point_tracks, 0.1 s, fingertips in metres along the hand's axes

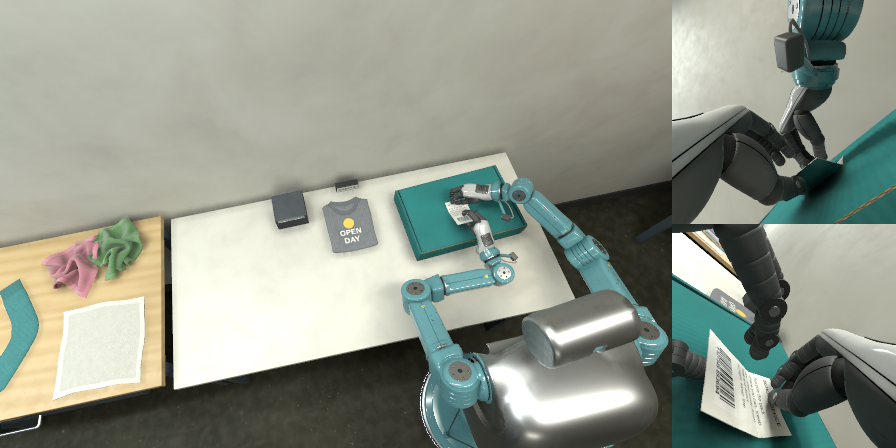R 434 -81 1398, -35 28 89, -89 -41 -21, 2, tips 15 40 124, 21 57 125, 4 56 125. L 457 -19 1339, -29 -47 83, 25 80 54, 26, tips 15 -25 125, 21 -66 125, 4 -66 125. Base. Camera 1344, -5 -42 -90
0: (477.5, 188.4, 1.291)
1: (457.5, 201.7, 1.400)
2: (452.6, 199.2, 1.396)
3 thumb: (0.015, 0.040, 0.124)
4 index: (0.021, 0.057, 0.125)
5 middle: (0.004, 0.056, 0.125)
10: (488.7, 234.6, 1.239)
11: (467.6, 222.7, 1.351)
12: (466.8, 211.9, 1.326)
13 thumb: (0.015, -0.025, 0.125)
14 index: (0.021, -0.066, 0.125)
15 middle: (0.004, -0.066, 0.125)
base: (0.000, 0.000, 0.000)

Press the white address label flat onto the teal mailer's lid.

0: (476.7, 189.3, 1.297)
1: (458.4, 203.3, 1.408)
2: (450.9, 199.6, 1.401)
3 thumb: (0.014, 0.028, 0.126)
10: (489.0, 235.3, 1.237)
11: (468.2, 224.5, 1.352)
12: (467.2, 212.1, 1.325)
13 thumb: (0.015, -0.021, 0.124)
14 index: (0.021, -0.068, 0.125)
15 middle: (0.004, -0.068, 0.125)
